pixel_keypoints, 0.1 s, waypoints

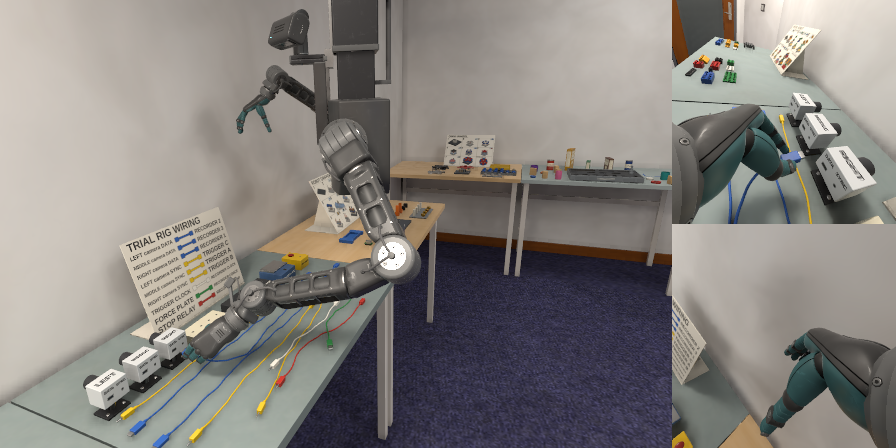R -323 -373 1629, 4 95 30, -100 3 4, 96, tips 15 -12 123, 21 106 124, 4 106 125, -13 107 122. L -362 321 1026, -62 57 53, 40 -35 85, 6, tips 17 -31 125, 16 -58 126, 7 -45 63, -10 -43 56. Base. Camera 681, -4 -95 -30

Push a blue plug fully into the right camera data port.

R415312500 L364663513349686517344693525t501491498i502510497m500500500r500500500 B500500500
